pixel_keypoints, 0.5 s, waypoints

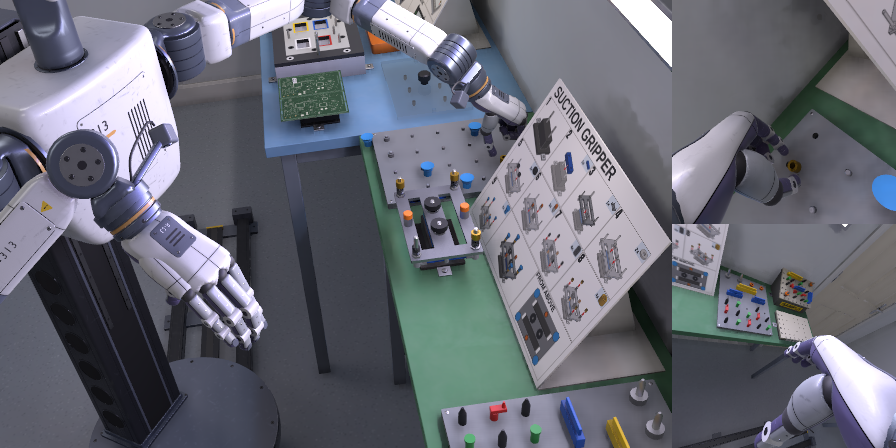R -141 100 877, 10 76 64, 89 23 -40, 96, tips 15 -12 123, 21 106 124, 4 106 125, -13 107 122, -28 104 102. L 334 -146 1509, 10 76 65, -98 -4 19, 15, tips 15 -26 125, 15 -69 126, 7 -43 74, -10 -40 66, -22 -39 59. Base. Camera 1754, -10 -76 -64

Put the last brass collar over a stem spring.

R355510500i500500500m500500500r500500500 L669322506658398506673399507t500498500i500503500m500500500l500500500 B500500500
